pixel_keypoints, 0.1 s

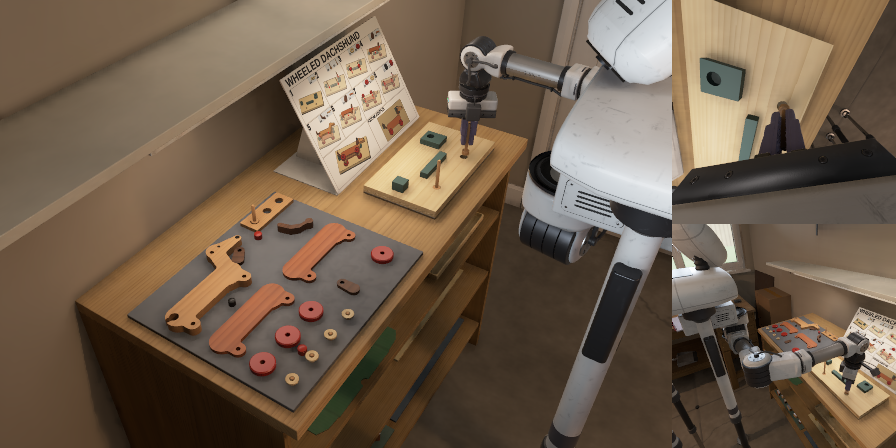R 321 -208 1617, 1 77 64, 100 3 -5, 7. Base. Camera 956, -1 -77 -64

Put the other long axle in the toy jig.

R634309501625373501633374501 B500500500
